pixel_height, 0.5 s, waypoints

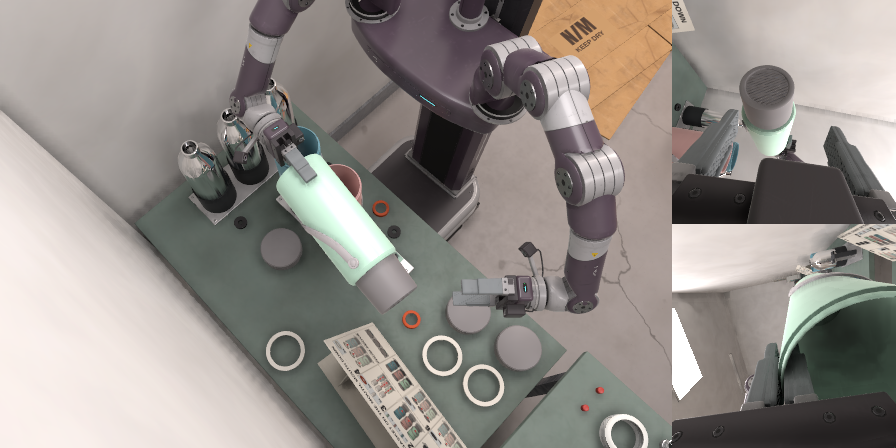R -95 1025 483, 60 2 -80, -1 100 2, 9. L 209 1081 251, -100 0 1, 0 -100 -1, 94. Base. Camera 1574, -4 94 35, 100 4 0

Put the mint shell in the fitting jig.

R346200538548541523491 L462292493 B500500500
